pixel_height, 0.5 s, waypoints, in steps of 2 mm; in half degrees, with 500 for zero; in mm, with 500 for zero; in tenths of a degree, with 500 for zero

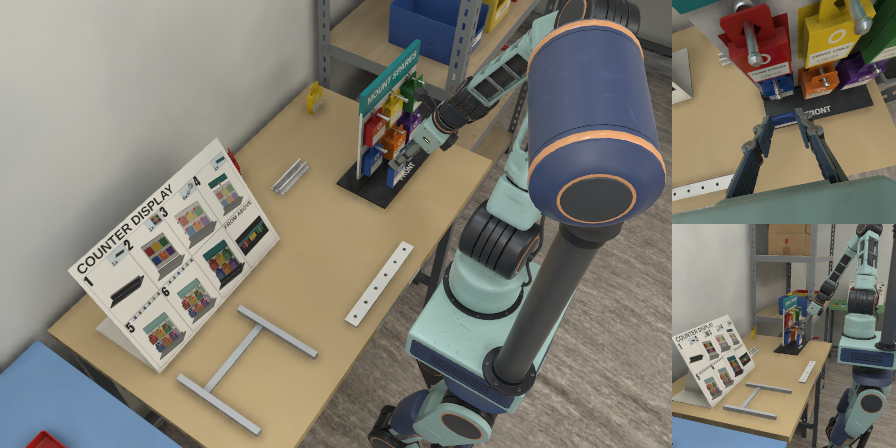R 165 1052 1035, -40 87 28, 57 0 82, 39. Base. Camera 2018, 0 79 62, 100 0 0

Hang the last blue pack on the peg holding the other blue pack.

R388147484500500500492 B500499500
